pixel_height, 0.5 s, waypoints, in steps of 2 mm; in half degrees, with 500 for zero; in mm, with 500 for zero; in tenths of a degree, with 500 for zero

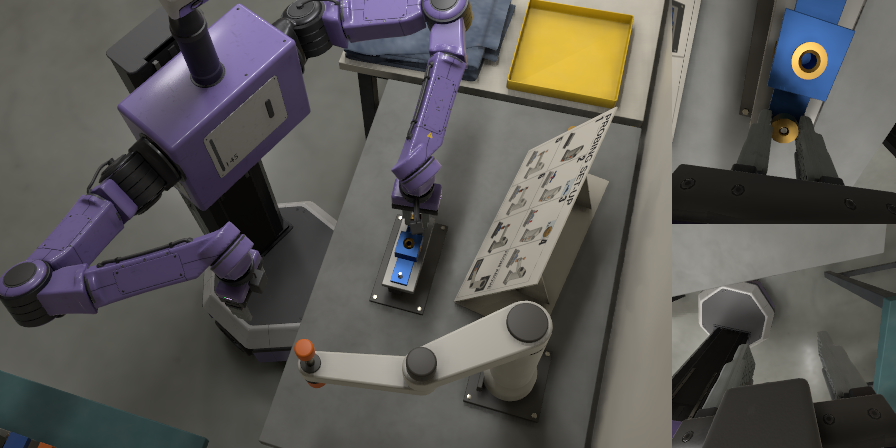R -299 1311 530, 0 100 0, -32 0 -95, 68. L 24 1444 747, 0 100 0, -97 0 23, 27. Base. Camera 2361, -9 89 46, 99 10 0

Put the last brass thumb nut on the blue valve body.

R250295525500500500500 L416217458500480500515 B500500500
